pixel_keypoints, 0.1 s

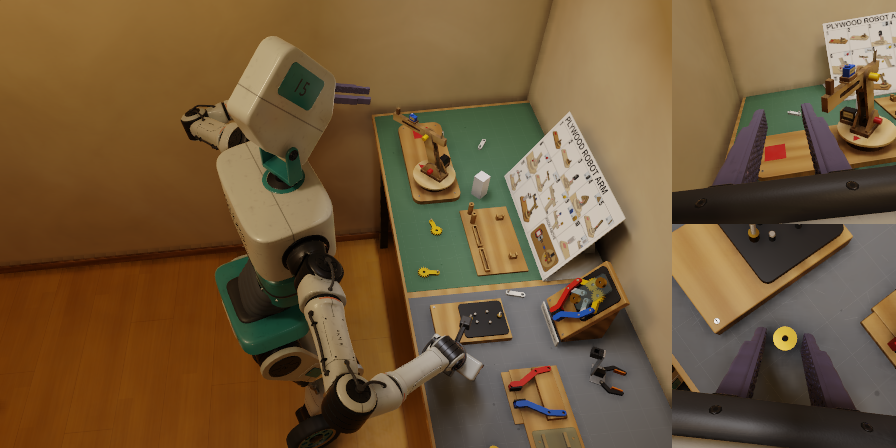R 330 356 1477, 34 28 90, 76 47 -44, 41. L 98 -416 1838, 99 5 11, 3 77 -63, 40. Base. Camera 1407, -5 -63 -77

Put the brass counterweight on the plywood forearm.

R618697500622699494628706506 B500500500
